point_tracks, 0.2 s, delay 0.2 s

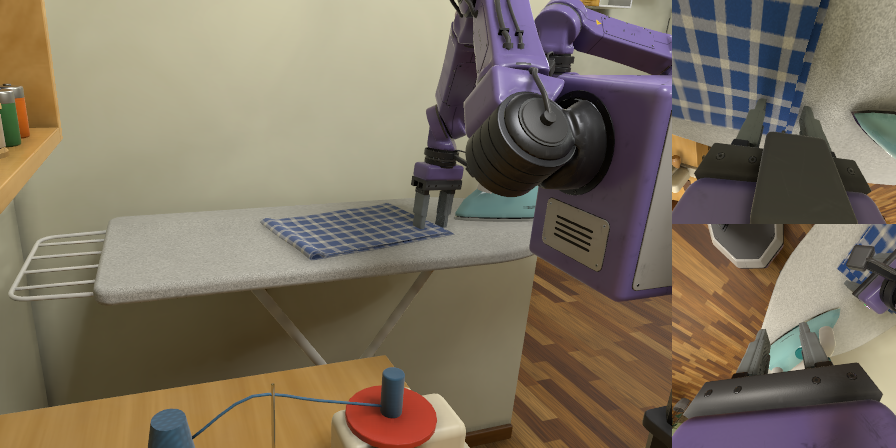R 400 -169 1061, -3 94 33, -95 -13 27, 42. L 199 -6 1149, -10 95 28, 87 -5 49, 50. Camera 1256, 3 -95 -32
0: (550.9, 72.1, 1.021)
1: (558.1, 137.4, 1.052)
2: (524.2, 134.8, 1.069)
10: (438.5, 164.2, 1.115)
11: (442.3, 219.5, 1.166)
12: (416.4, 221.1, 1.132)

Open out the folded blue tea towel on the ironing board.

0: (550.3, 72.4, 1.023)
1: (557.6, 137.5, 1.054)
2: (523.7, 134.9, 1.071)
10: (437.7, 166.3, 1.115)
11: (439.6, 221.7, 1.164)
12: (417.4, 223.1, 1.134)
